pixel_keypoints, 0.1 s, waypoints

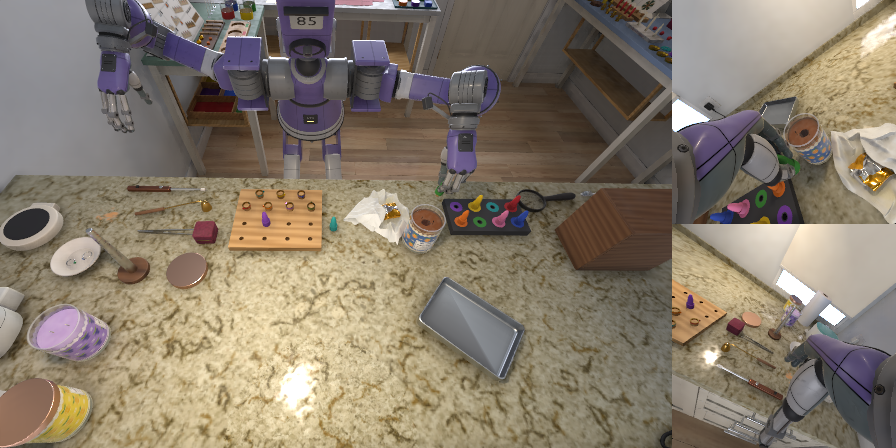R -509 -285 775, -3 58 81, -7 81 -58, 96, tips 15 -12 123, 21 106 124, 4 106 125, -13 107 122. L 269 -99 754, -4 58 81, -4 -82 58, 7, tips 16 -36 124, 23 -59 125, 6 -58 125, -10 -43 56. Base. Camera 694, 4 -58 -82

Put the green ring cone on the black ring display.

R276264499313315499292355500t500500500 L651391508627441504631450510t501489496i499505498m499507497r500500500 B500501500
